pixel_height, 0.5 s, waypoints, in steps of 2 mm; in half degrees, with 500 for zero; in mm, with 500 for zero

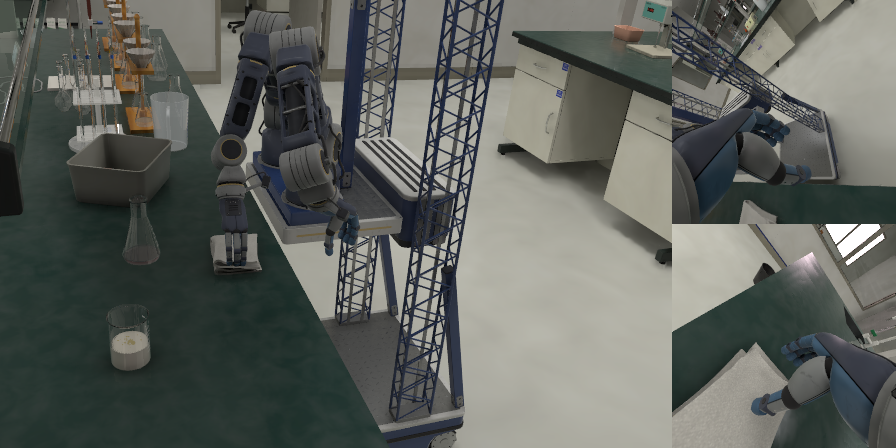R -161 742 1302, -1 100 2, 23 2 -97, 71, tips 13 -2 105, 18 81 105, 4 81 105, -11 81 102. L 54 638 1173, 0 100 0, -63 0 -78, 50, tips 13 -8 104, 18 -70 106, 3 -71 105, -11 -71 102. Camera 1641, 3 45 89, 100 -7 0

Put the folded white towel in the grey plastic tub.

R238242459521501505499t500500500i500499500m500501500r500500500 L339243501500500500501t500500500i500500500m500500500r500500500
